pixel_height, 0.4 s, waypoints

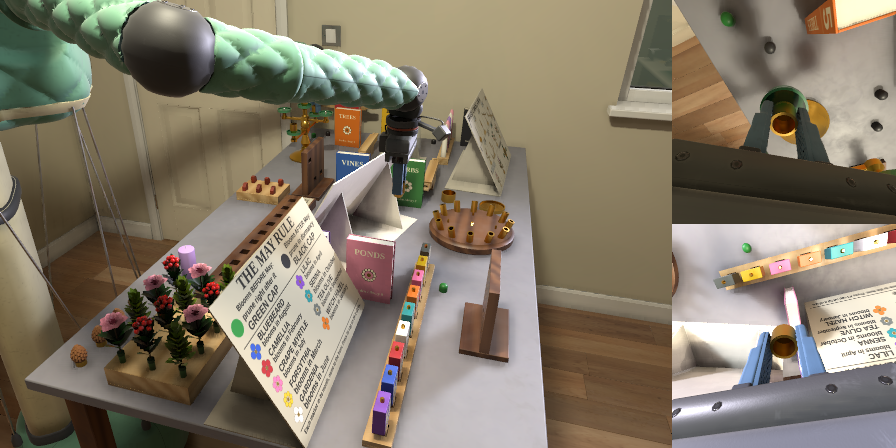R 137 453 1028, 0 100 0, -29 0 -96, 27. L -82 582 2103, 0 100 0, 63 0 -78, 26. Base. Camera 750, 0 47 88, 100 0 0

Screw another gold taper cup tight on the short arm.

R398185298500500500490 L314108168500396500515 B500500500
